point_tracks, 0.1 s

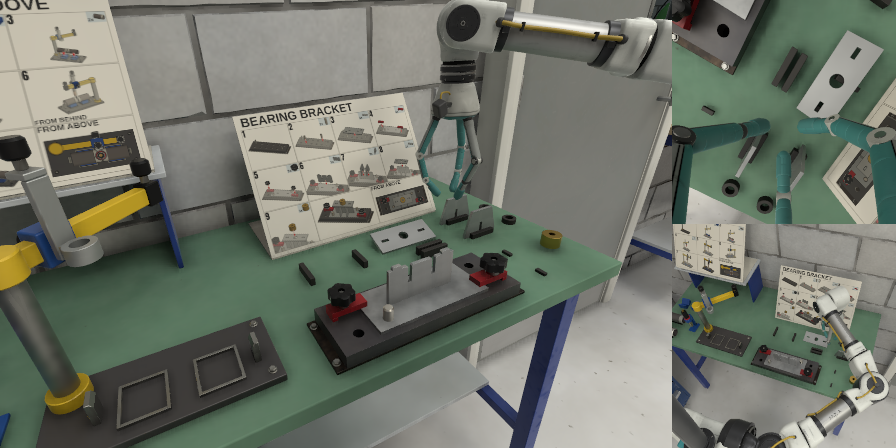R 225 -68 740, 6 90 43, -44 -36 82, 31, tips 0 -22 200, 19 11 200, -19 11 199. Base. Camera 1225, -6 -89 -46
0: (452.6, 128.2, 0.688)
1: (457.3, 192.9, 0.719)
2: (439.5, 185.5, 0.761)
3: (0.000, -0.022, 0.200)
4: (0.019, 0.011, 0.200)
5: (-0.019, 0.011, 0.199)
base: (0.000, 0.000, 0.000)

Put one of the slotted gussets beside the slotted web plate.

0: (458.9, 125.3, 0.750)
1: (462.8, 184.8, 0.782)
2: (446.0, 178.0, 0.824)
3: (0.000, -0.023, 0.200)
4: (0.019, 0.011, 0.199)
5: (-0.019, 0.010, 0.199)
